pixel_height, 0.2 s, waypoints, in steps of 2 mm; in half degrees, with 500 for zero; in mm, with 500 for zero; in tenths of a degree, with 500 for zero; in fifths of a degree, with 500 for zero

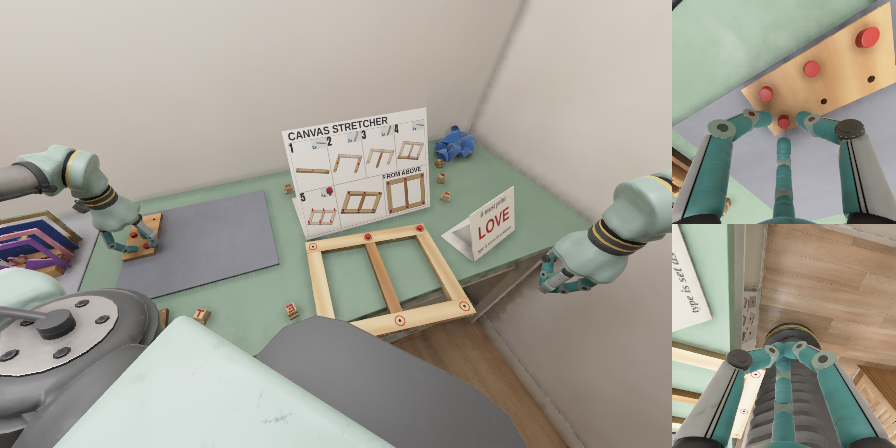R 438 463 242, 0 100 1, 2 1 -100, 0, tips 0 -6 146, 4 3 147, -5 2 147. L -521 525 404, 0 100 0, -34 0 94, 32, tips 0 24 146, 21 -12 146, -20 -12 146. Base. Head 27 48. Camera 1419, 0 75 67, 100 0 0

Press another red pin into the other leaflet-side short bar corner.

R547284478500500500548t500529478i465479464m537480462 L144243443500500500501t500500500i499500500m500500500 B500500500
